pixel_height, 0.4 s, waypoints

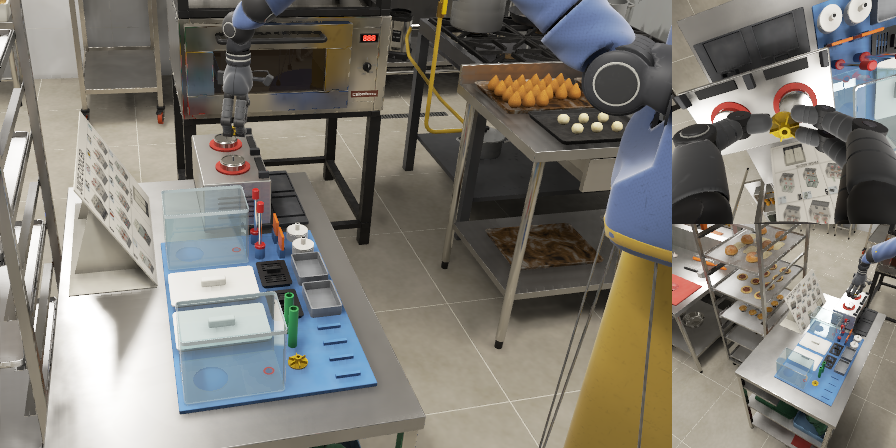R -203 760 1706, -1 100 -2, -8 -2 -100, 24, tips 0 -26 159, 15 17 159, -15 25 161. Base. Camera 1000, 3 51 86, 100 -6 0

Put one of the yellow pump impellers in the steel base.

R229120230501498501485t500504498i500500499m500493497 B500500500
